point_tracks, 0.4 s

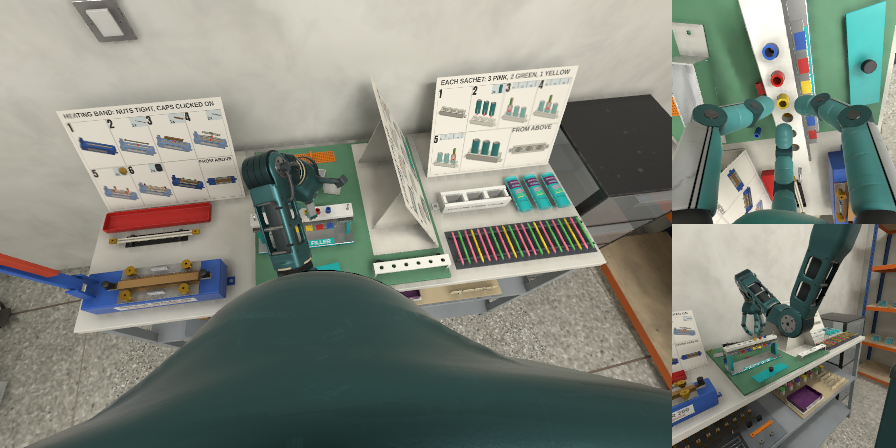R -75 -45 764, 3 43 90, -56 75 -34, 24, tips 0 -20 152, 18 10 153, -18 10 153. Base. Head -7 62. Camera 823, 0 -47 -88
0: (298.4, 178.2, 0.656)
1: (310.4, 198.7, 0.771)
2: (299.9, 211.6, 0.757)
3: (0.000, -0.020, 0.152)
4: (0.018, 0.010, 0.153)
5: (-0.018, 0.010, 0.153)
base: (0.000, 0.000, 0.000)
head: (-0.121, 1.082)

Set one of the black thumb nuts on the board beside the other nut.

0: (328.9, 190.3, 0.638)
1: (332.5, 209.3, 0.757)
2: (312.0, 220.3, 0.736)
3: (0.000, -0.030, 0.152)
4: (0.026, 0.015, 0.153)
5: (-0.026, 0.015, 0.153)
